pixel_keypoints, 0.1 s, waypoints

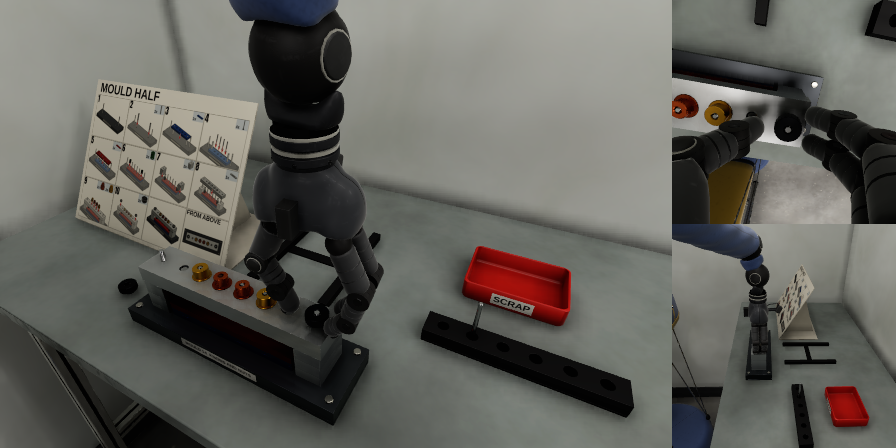R -25 91 430, 1 84 54, 93 19 -31, 38, tips 0 -31 177, 15 30 178, -15 30 178. Base. Camera 435, -1 -84 -54

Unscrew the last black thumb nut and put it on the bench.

R474482501465594531494643470t500500500i500499500m500500500 B500500500
